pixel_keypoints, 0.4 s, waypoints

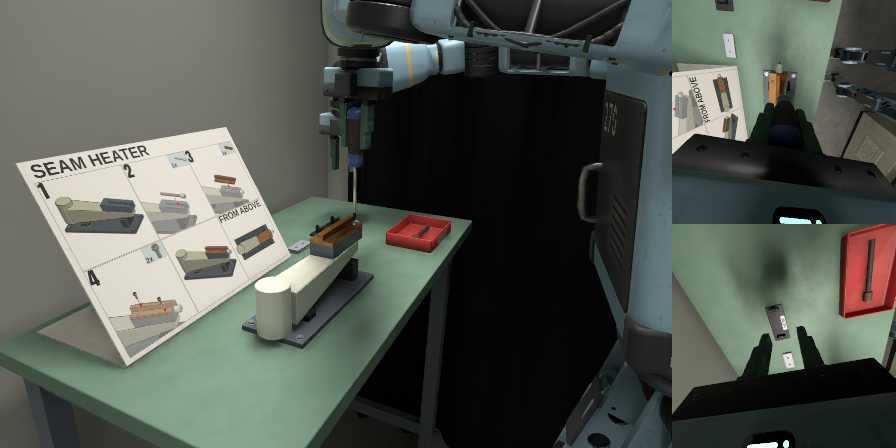R 19 -141 1099, -1 95 32, 88 16 -44, 36. L 35 -146 800, -2 94 34, 80 21 -56, 29. Base. Camera 1239, 1 -94 -33

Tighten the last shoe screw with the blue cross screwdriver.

R507335500497410500517413500 L523267500526374520515375480 B500500500
